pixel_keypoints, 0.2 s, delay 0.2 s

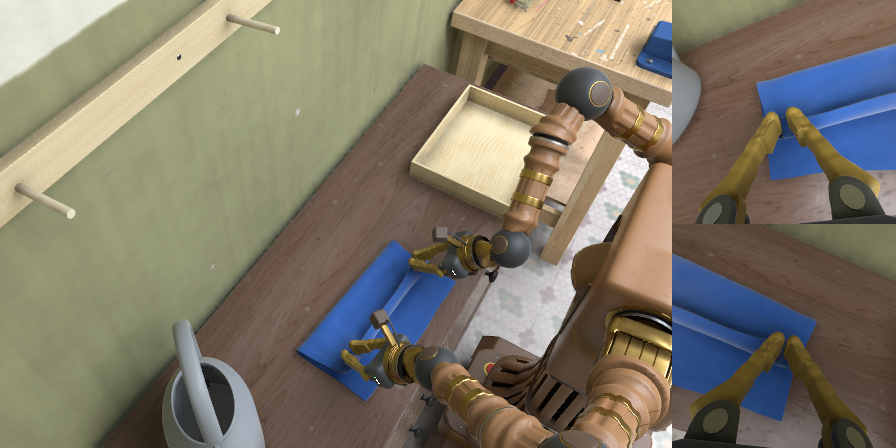R 166 74 1253, -69 15 71, 42 -72 56, 2. L 32 235 1130, -60 4 80, 60 -63 49, 8. Camera 1106, 2 -60 -80

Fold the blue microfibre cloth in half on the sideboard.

R639562508587574509589566506 L572724508530701505523715508
